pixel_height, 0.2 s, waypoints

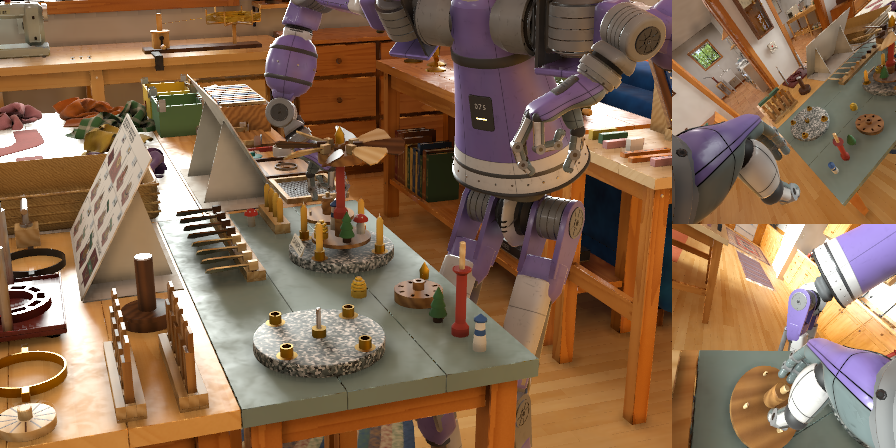R -32 651 2117, 0 100 0, 91 0 -41, 46, tips 15 16 124, 24 77 125, 6 77 125, -10 40 66. L 311 373 1360, 0 100 0, 100 0 5, 44, tips 15 -17 124, 23 -76 125, 6 -76 126, -10 -40 66. Base. Camera 701, -1 32 95, 100 2 0

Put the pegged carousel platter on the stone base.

R326197046501500500500t500500500i500501500m500499500r500500499 L548163327500500500501t500500500i500500500r500500499
